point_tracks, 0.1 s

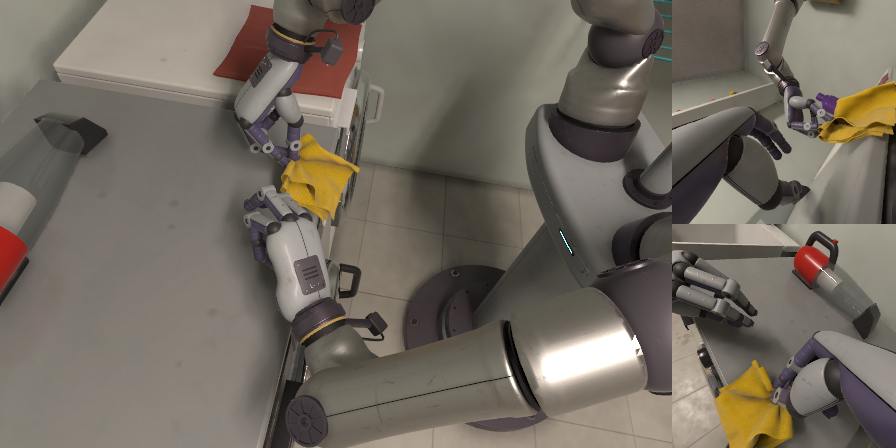R -77 -106 687, 25 64 72, -92 40 -3, 0, tips 19 42 137, 23 57 139, 6 51 135, -11 28 70. L -102 1 606, -65 -31 70, -4 93 37, 40, tips 17 -23 137, 25 -80 138, 5 -80 138, -11 -31 88. Camera 574, 5 -56 -83
0: (254.6, 86.1, 0.600)
1: (290.8, 151.2, 0.687)
2: (278.7, 156.4, 0.687)
3: (0.019, 0.042, 0.137)
4: (0.023, 0.057, 0.139)
5: (0.006, 0.051, 0.135)
6: (-0.011, 0.028, 0.070)
10: (314.1, 256.1, 0.522)
11: (259.8, 244.5, 0.617)
12: (258.8, 203.0, 0.595)
13: (0.017, -0.023, 0.137)
14: (0.025, -0.080, 0.138)
15: (0.005, -0.080, 0.138)
16: (-0.011, -0.031, 0.088)

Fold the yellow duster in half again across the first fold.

0: (244.5, 86.1, 0.608)
1: (279.1, 150.2, 0.697)
2: (267.1, 155.1, 0.696)
3: (0.022, 0.082, 0.116)
4: (0.021, 0.033, 0.127)
5: (0.005, 0.038, 0.127)
10: (314.0, 256.1, 0.522)
11: (259.8, 244.6, 0.617)
12: (258.8, 202.9, 0.595)
13: (0.017, -0.022, 0.136)
15: (0.005, -0.080, 0.137)
